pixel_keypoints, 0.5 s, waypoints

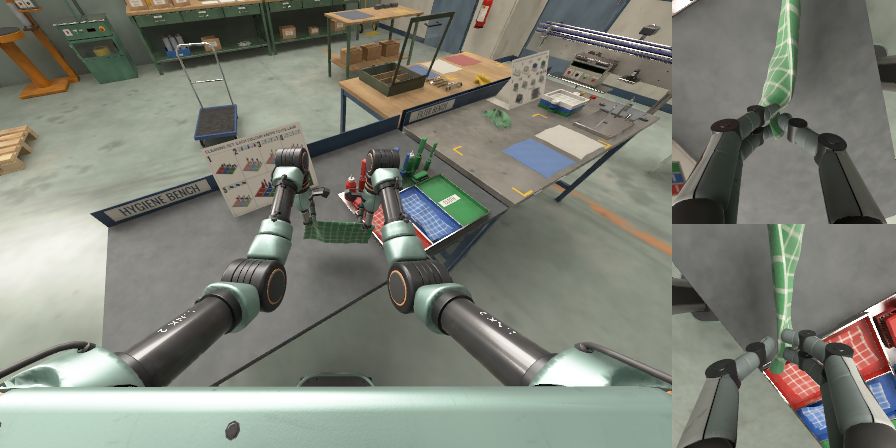R 95 -6 757, -11 65 75, 0 -75 66, 6, tips 0 -18 148, 12 5 144, -12 4 145. L -88 -9 756, 11 65 75, 0 76 -65, 0, tips 0 1 145, 12 -11 147, -12 -12 146. Base. Head 0 52. Camera 774, 0 -61 -79

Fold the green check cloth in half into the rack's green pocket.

R535456497527499502527494493t500500500i500500500m500500500 L465455497473498497473491497t500492496i500509497m500506498 B563416397 E500501
